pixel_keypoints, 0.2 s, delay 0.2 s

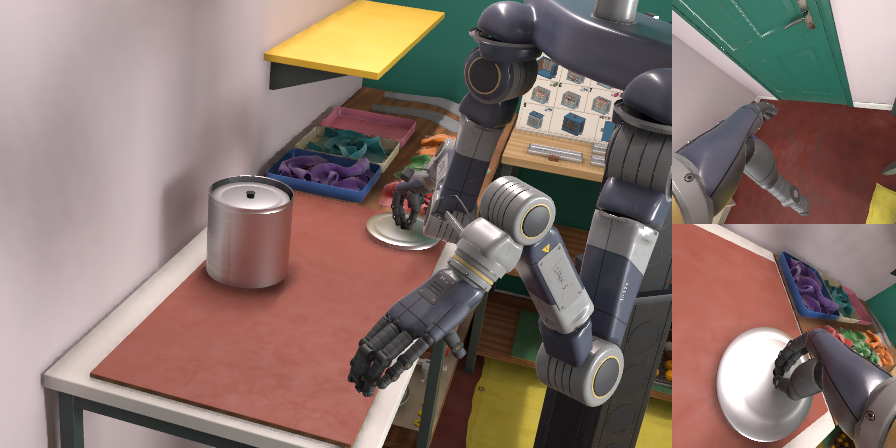R 165 -5 2112, -10 90 42, -54 -40 74, 11, tips 15 32 124, 24 59 125, 7 58 125, -10 41 57, -22 42 52. L 90 180 1083, -9 90 42, 86 -14 49, 96, tips 15 29 113, 21 -123 113, 4 -123 114, -13 -124 111, -29 -119 91. Base. Camera 910, 9 -90 -42

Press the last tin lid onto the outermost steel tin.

R574423499570494501565489497t502510497i499495498m500496498r500500499l500500499 L584589500t499500500i500500500m500500500r500500500l500499499 B500500500
